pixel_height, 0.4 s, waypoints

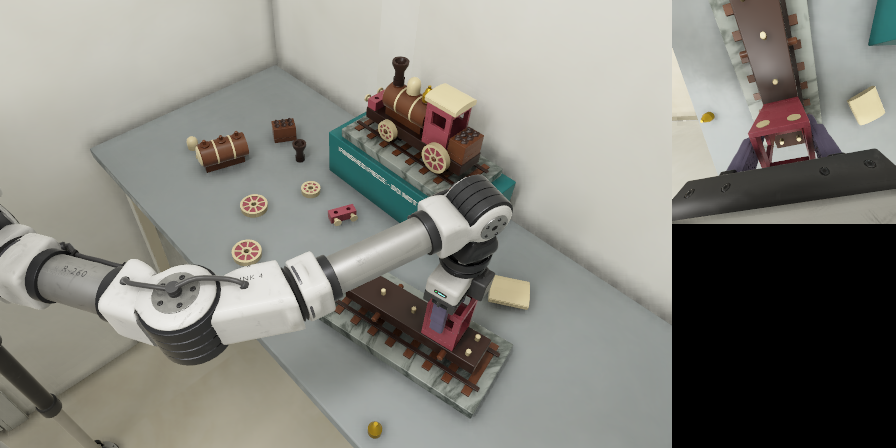R 173 688 447, 0 100 0, 60 0 80, 58. Base. Camera 813, 0 74 67, 100 0 0

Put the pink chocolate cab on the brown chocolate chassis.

R447311118500499501514 B499500500
